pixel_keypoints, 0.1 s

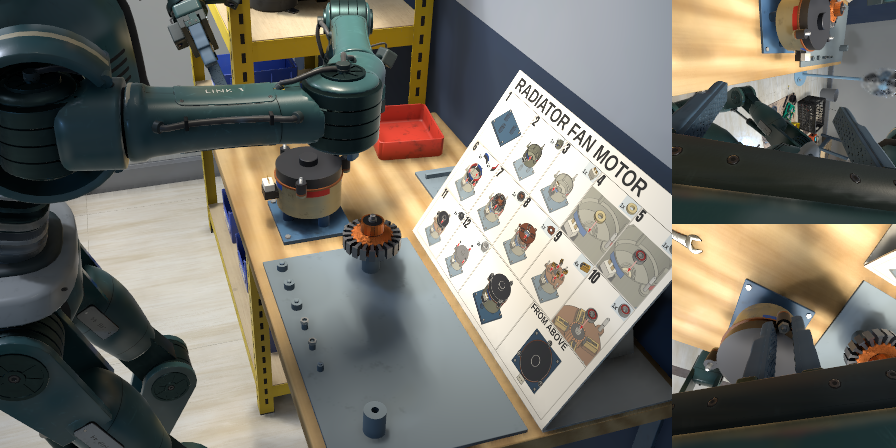R 15 -118 1193, -1 82 57, 83 32 -46, 17. L -206 -257 1291, 40 89 -23, -4 -24 -97, 110. Base. Camera 711, 1 -82 -57

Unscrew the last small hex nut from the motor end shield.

R510283500500382501517394499 B500500500
